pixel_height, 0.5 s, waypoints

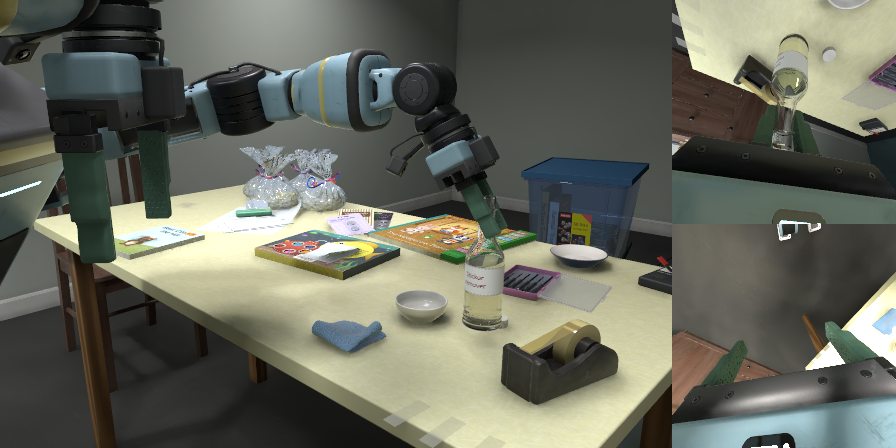R -157 104 414, 0 100 0, 2 0 100, 110. L 210 198 735, 43 87 -26, 52 0 86, 24. Camera 376, 0 25 97, 100 2 0

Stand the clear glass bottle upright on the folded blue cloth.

R130220273500500500500 L373209197500500500476
